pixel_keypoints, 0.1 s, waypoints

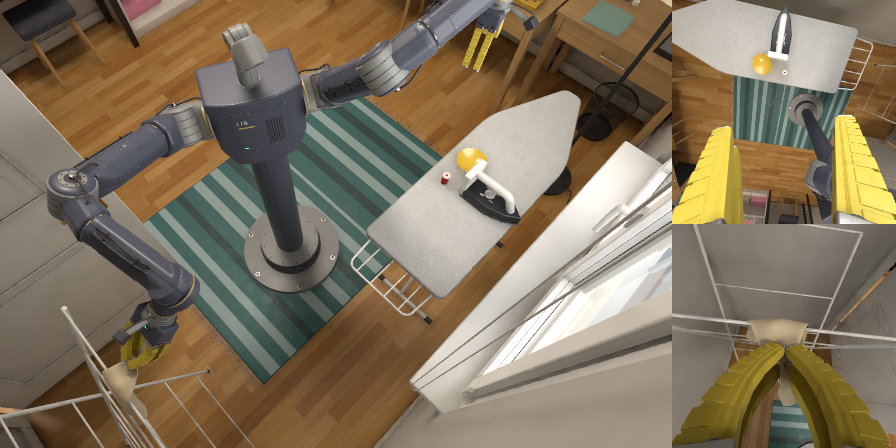R -471 318 1044, -53 77 36, -71 -64 31, 0. L 384 -460 1193, 1 43 90, -48 79 -37, 110. Camera 2391, -1 -43 -90

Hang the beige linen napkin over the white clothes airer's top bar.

R321653527306710526301701526 L656184500
